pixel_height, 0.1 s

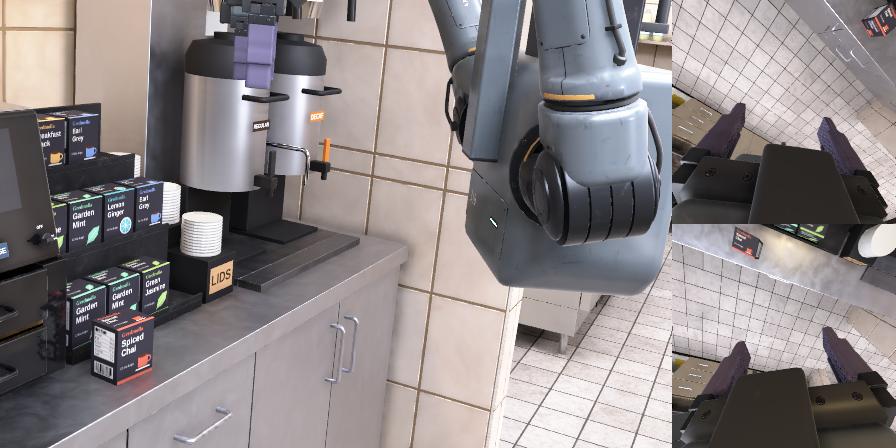R -151 141 1535, 0 100 0, -3 0 100, 94. L -84 101 1062, 0 100 0, -3 0 100, 94. Base. Camera 690, 2 26 97, 100 -9 0

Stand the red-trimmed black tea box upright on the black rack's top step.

R243069549500500500500 L259073589500500500500 B477458572
